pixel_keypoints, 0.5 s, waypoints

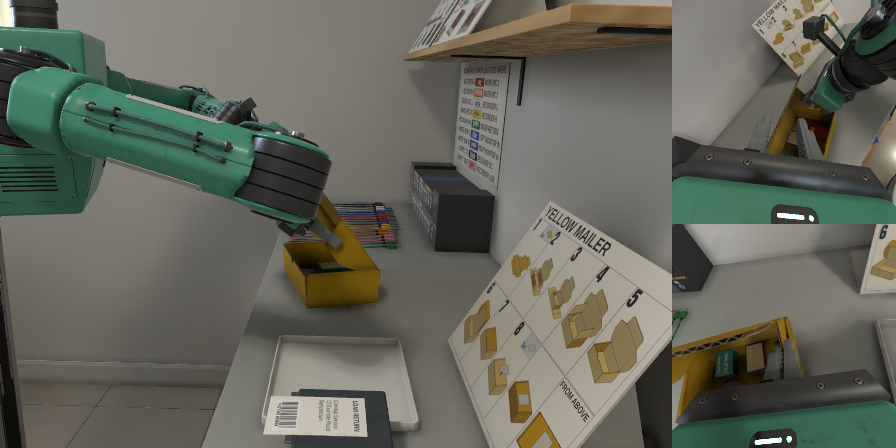R -4 33 1137, 73 58 35, 21 30 -93, 2. L -88 -113 1212, 73 58 -36, -68 66 -32, 34. Base. Camera 457, 3 -97 -25

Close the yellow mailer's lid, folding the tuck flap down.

R452470501497521498498526503 L440381500463440495480418482 B500500500
